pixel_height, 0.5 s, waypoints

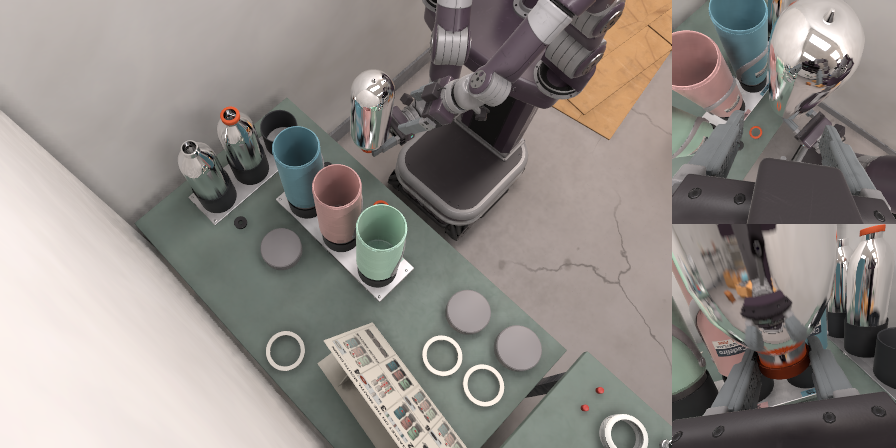R 42 1369 743, -84 5 -55, -55 -2 84, 50. L 131 1108 681, -60 77 23, 35 0 94, 83. Base. Camera 1574, -4 94 35, 100 4 0

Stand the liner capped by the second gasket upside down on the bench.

R368162085500500500490 L407137345 B500500500
